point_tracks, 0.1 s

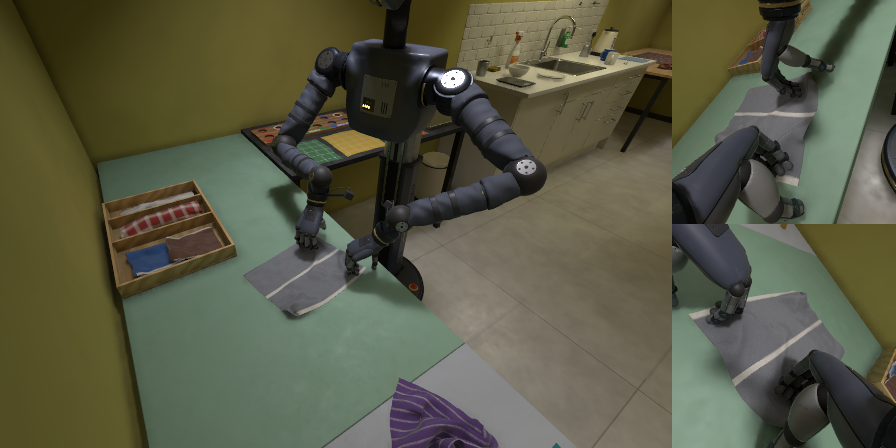R -64 66 1084, 5 69 72, -39 68 -62, 66, tips 10 -26 116, 21 54 125, 4 55 125, -13 57 122, -28 77 110. L 72 129 1007, 3 77 64, 100 -2 -2, 36, tips 14 -3 124, 21 -54 125, 4 -54 124, -12 -56 122, -28 -76 109. Base. Camera 732, 2 -79 -61
0: (311.8, 217.5, 0.997)
1: (320.9, 233.8, 1.111)
2: (309.8, 252.5, 1.057)
3: (0.010, -0.026, 0.116)
4: (0.021, 0.054, 0.125)
5: (0.004, 0.055, 0.125)
6: (-0.013, 0.057, 0.122)
7: (-0.028, 0.077, 0.110)
10: (359.2, 236.0, 0.931)
11: (367.6, 265.0, 1.006)
12: (349.4, 265.3, 1.008)
13: (0.014, -0.003, 0.124)
14: (0.021, -0.054, 0.125)
15: (0.004, -0.054, 0.124)
16: (-0.012, -0.056, 0.122)
17: (-0.028, -0.076, 0.109)
base: (0.000, 0.000, 0.000)

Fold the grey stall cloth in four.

0: (316.2, 215.2, 1.012)
1: (325.1, 231.8, 1.125)
2: (313.4, 250.0, 1.072)
3: (0.010, -0.028, 0.115)
4: (0.021, 0.056, 0.125)
5: (0.004, 0.056, 0.125)
6: (-0.012, 0.057, 0.122)
7: (-0.028, 0.078, 0.110)
10: (361.0, 235.7, 0.938)
11: (369.8, 264.4, 1.014)
12: (351.2, 264.6, 1.016)
14: (0.021, -0.056, 0.125)
15: (0.004, -0.056, 0.125)
16: (-0.013, -0.056, 0.122)
17: (-0.027, -0.076, 0.109)
